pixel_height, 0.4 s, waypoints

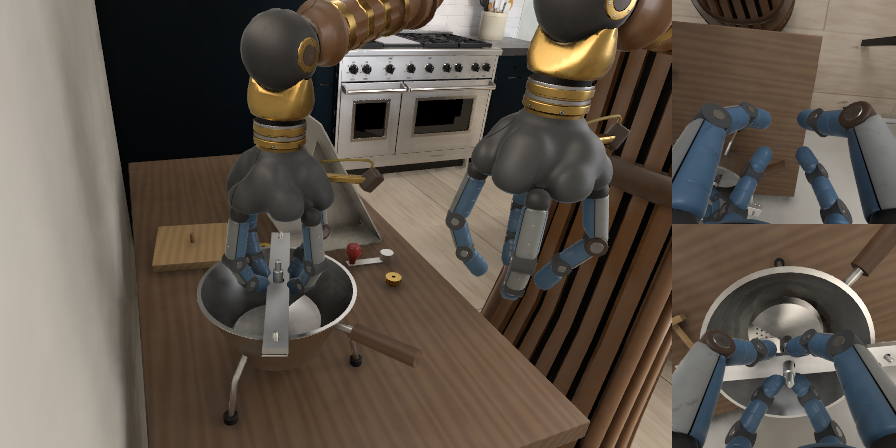R -54 363 531, 0 100 -3, -72 -2 -70, 29, tips 0 -25 176, 23 -6 175, -5 23 175, -22 10 175. L 216 291 466, 0 100 0, 95 0 -31, 49, tips 0 35 179, 34 0 179, 0 -34 179, -34 0 179. Camera 508, 3 47 88, 100 -6 0

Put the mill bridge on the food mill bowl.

R278279142500500500485t498520488i478521486m521481488r519475488 L511267217500500500500t500500500i500500500m500500500r500500500
